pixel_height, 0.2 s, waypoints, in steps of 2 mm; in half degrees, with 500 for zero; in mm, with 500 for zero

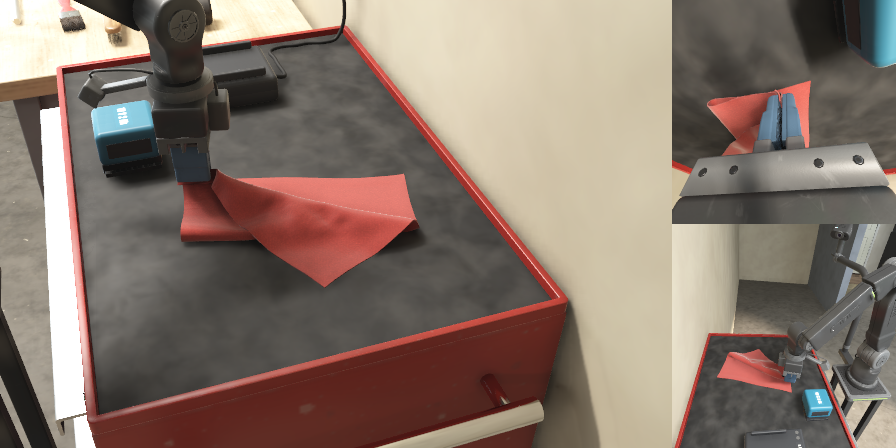R -167 495 721, 0 100 0, -7 0 100, 3. Camera 1493, 0 63 78, 100 1 0

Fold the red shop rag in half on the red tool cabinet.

R194177491500500500525
